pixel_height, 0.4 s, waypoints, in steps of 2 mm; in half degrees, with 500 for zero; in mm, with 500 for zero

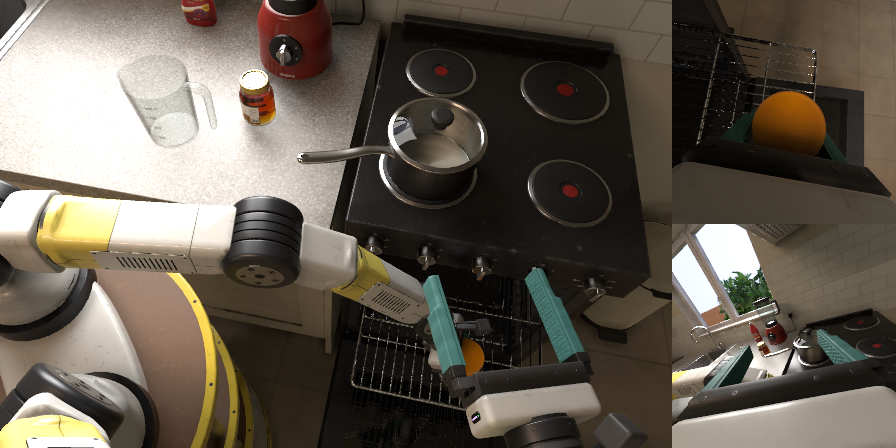R 168 482 215, -15 7 99, 98 14 14, 110. L 285 1053 285, 43 89 -13, -30 0 -96, 78. Camera 1434, 1 86 52, 100 -1 0

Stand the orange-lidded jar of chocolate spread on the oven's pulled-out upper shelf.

R485286476500500500500 L458368176500500500490
